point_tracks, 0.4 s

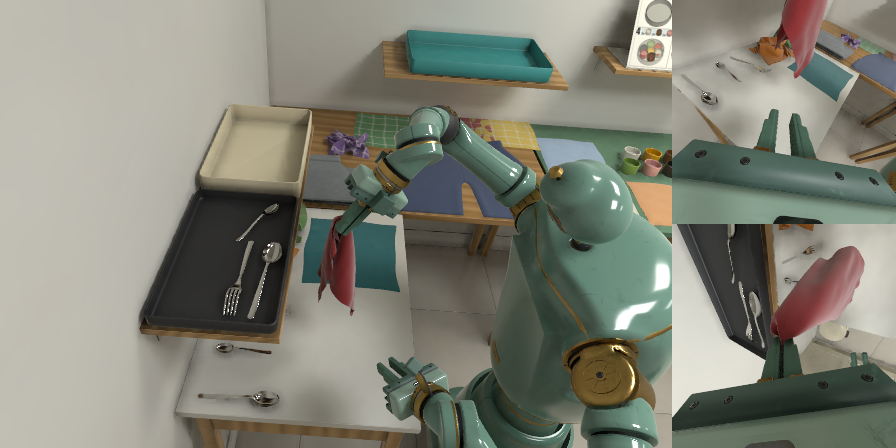R 16 6 892, -62 68 38, 75 37 55, 3. L 104 285 922, -44 -19 88, 88 -29 37, 17. Base. Camera 1028, 5 -73 -68
0: (384.3, 181.5, 0.846)
1: (338.8, 223.8, 0.886)
2: (347.5, 228.2, 0.899)
10: (423.4, 396.9, 0.816)
11: (394.8, 362.1, 0.929)
12: (379.2, 369.7, 0.915)
base: (0.000, 0.000, 0.000)

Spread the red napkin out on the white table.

0: (385.4, 182.2, 0.847)
1: (339.4, 224.1, 0.886)
2: (348.3, 228.6, 0.899)
10: (423.9, 397.3, 0.818)
11: (395.2, 362.4, 0.931)
12: (379.7, 370.0, 0.917)
